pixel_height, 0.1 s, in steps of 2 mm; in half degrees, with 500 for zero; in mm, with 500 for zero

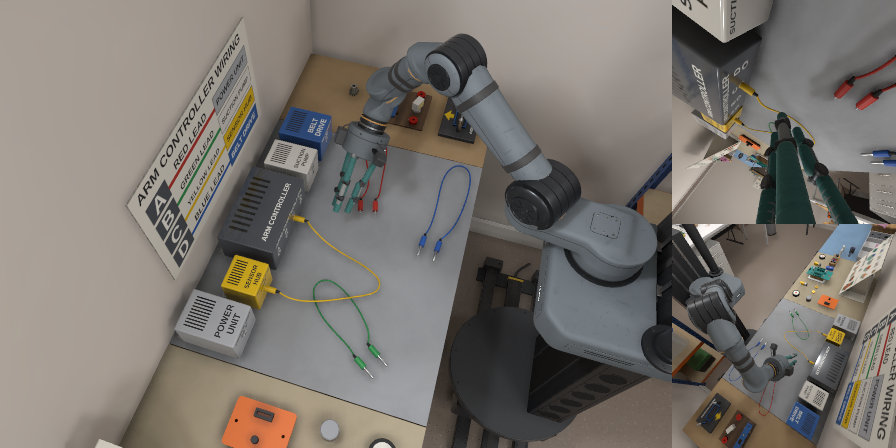R 5 1073 688, -35 76 -55, 41 65 64, 26. Camera 1963, -1 86 51, 100 1 0

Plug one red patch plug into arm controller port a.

R347193443501478500500
